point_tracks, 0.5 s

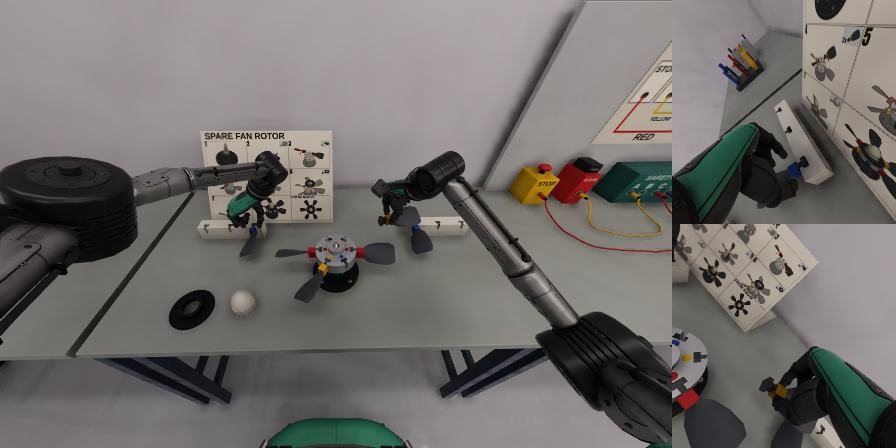R 143 -19 596, 3 71 70, -26 -67 69, 3, tips 15 33 124, 16 57 126, 7 45 63, -11 43 56, -22 41 51. L -256 0 675, 0 73 69, 100 -1 1, 19, tips 15 -23 124, 15 -71 126, 6 -44 74, -10 -40 66, -21 -39 60. Base. Head 0 39. Camera 537, 0 -73 -68
0: (396.3, 177.2, 0.512)
1: (390.7, 218.6, 0.588)
2: (387.0, 213.0, 0.604)
3: (0.015, 0.033, 0.124)
4: (0.016, 0.057, 0.126)
5: (0.007, 0.045, 0.063)
6: (-0.011, 0.043, 0.056)
7: (-0.022, 0.041, 0.051)
10: (237.9, 190.1, 0.593)
11: (256.4, 223.1, 0.675)
12: (243.4, 223.2, 0.675)
13: (0.015, -0.023, 0.124)
14: (0.015, -0.071, 0.126)
15: (0.006, -0.044, 0.074)
16: (-0.010, -0.040, 0.066)
17: (-0.021, -0.039, 0.060)
base: (0.000, 0.000, 0.000)
head: (0.001, 0.681)

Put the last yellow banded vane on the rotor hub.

0: (374.5, 180.5, 0.503)
1: (372.3, 221.0, 0.583)
2: (367.2, 216.8, 0.594)
3: (0.019, 0.065, 0.109)
4: (0.023, 0.023, 0.107)
5: (0.006, 0.045, 0.063)
6: (-0.010, 0.043, 0.056)
10: (237.9, 190.1, 0.593)
11: (256.5, 223.0, 0.675)
12: (243.3, 223.2, 0.675)
13: (0.015, -0.023, 0.125)
15: (0.007, -0.044, 0.074)
